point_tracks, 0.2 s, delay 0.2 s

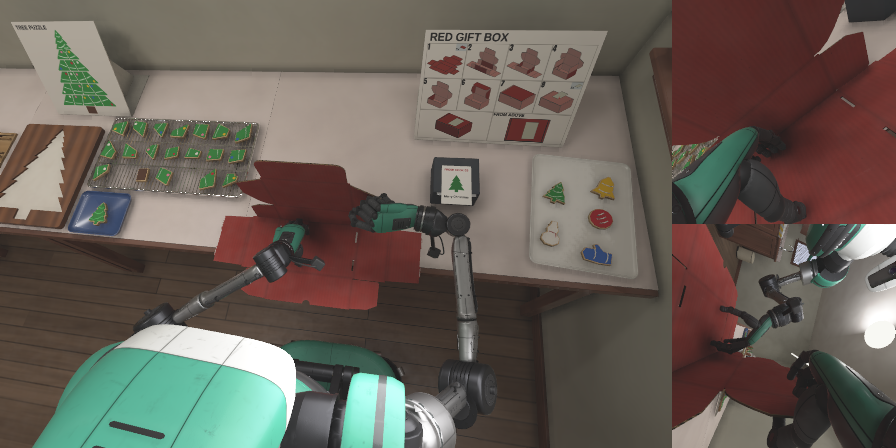R 63 -51 872, -58 -56 59, -81 42 -41, 29, tips 16 16 107, 16 77 108, 6 44 74, -10 40 67, -21 39 60. L -93 65 1016, 12 37 92, -13 93 -36, 80, tips 15 0 124, 20 -93 125, 4 -97 124, -12 -97 122, -27 -89 109. Base. Camera 1764, -12 -37 -92
0: (395.6, 230.3, 0.801)
1: (369.3, 197.8, 0.882)
2: (353.3, 205.9, 0.862)
3: (0.016, 0.016, 0.107)
4: (0.016, 0.077, 0.108)
5: (0.006, 0.044, 0.074)
6: (-0.010, 0.040, 0.067)
7: (-0.021, 0.039, 0.060)
10: (291.7, 231.3, 0.905)
11: (298.5, 263.7, 0.998)
12: (304.3, 229.6, 1.034)
13: (0.015, 0.000, 0.124)
14: (0.020, -0.093, 0.125)
15: (0.004, -0.097, 0.124)
16: (-0.012, -0.097, 0.122)
17: (-0.027, -0.089, 0.109)
base: (0.000, 0.000, 0.000)

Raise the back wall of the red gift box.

0: (395.6, 230.0, 0.802)
1: (369.4, 197.6, 0.883)
2: (353.4, 205.6, 0.863)
3: (0.016, 0.017, 0.107)
4: (0.015, 0.078, 0.108)
5: (0.006, 0.044, 0.075)
6: (-0.010, 0.041, 0.066)
7: (-0.021, 0.039, 0.059)
10: (294.1, 227.1, 0.917)
11: (301.1, 257.3, 1.010)
12: (306.0, 230.2, 1.041)
13: (0.015, -0.010, 0.124)
14: (0.021, -0.083, 0.125)
15: (0.004, -0.087, 0.125)
16: (-0.012, -0.090, 0.122)
17: (-0.028, -0.081, 0.109)
